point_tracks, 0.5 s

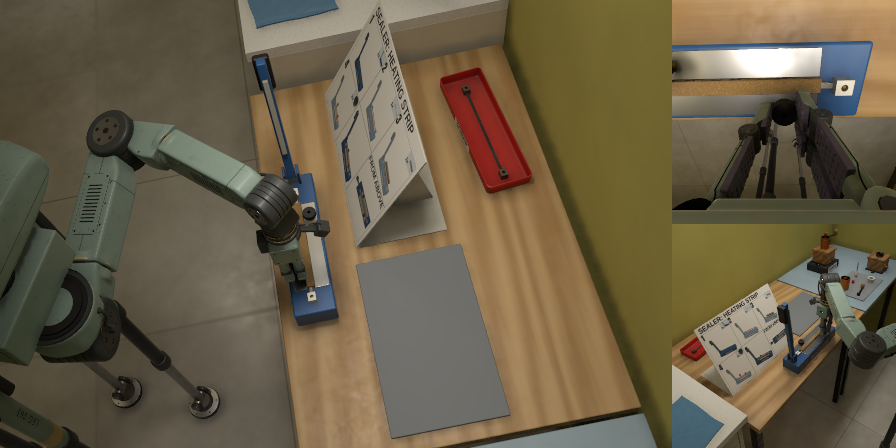R -81 82 1427, 11 49 86, 14 85 -50, 24. Base. Camera 1351, -12 -49 -86
0: (282.5, 236.0, 1.323)
1: (292.0, 255.4, 1.438)
2: (294.6, 275.2, 1.416)
base: (0.000, 0.000, 0.000)

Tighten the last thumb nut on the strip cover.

0: (282.6, 235.2, 1.323)
1: (297.2, 261.9, 1.429)
2: (289.2, 268.2, 1.424)
